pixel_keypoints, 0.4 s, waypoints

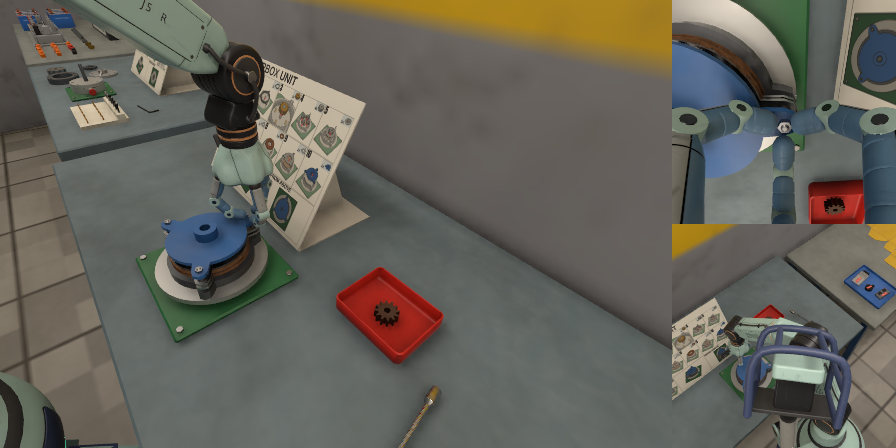R -154 -12 618, -3 78 63, 99 -4 10, 14, tips 0 -15 133, 13 7 133, -14 7 133. Base. Camera 465, 3 -78 -62

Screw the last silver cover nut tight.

R405399498408488500421488496t500505500i495497500m505498500
